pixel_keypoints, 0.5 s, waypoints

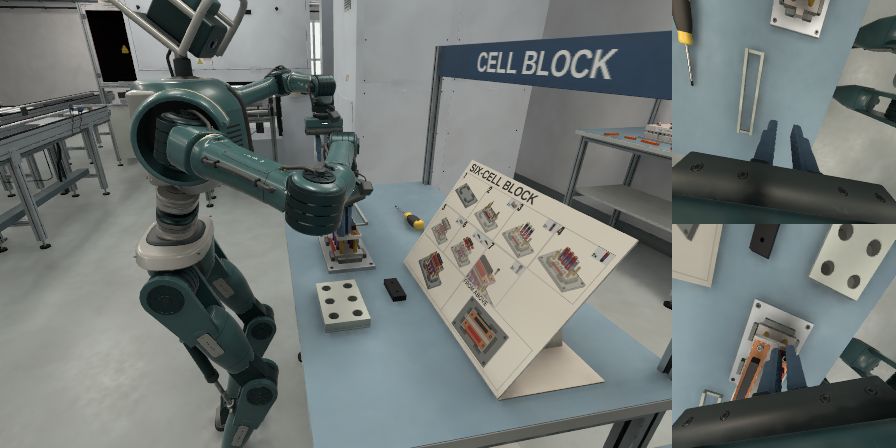R 19 15 895, 1 91 42, -68 31 -66, 8. L -37 -210 1137, 1 91 42, -98 8 -16, 20. Base. Camera 484, -1 -91 -42

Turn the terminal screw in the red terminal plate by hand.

R504439499508509485501508513 L487340500481399500494398500 B500500500
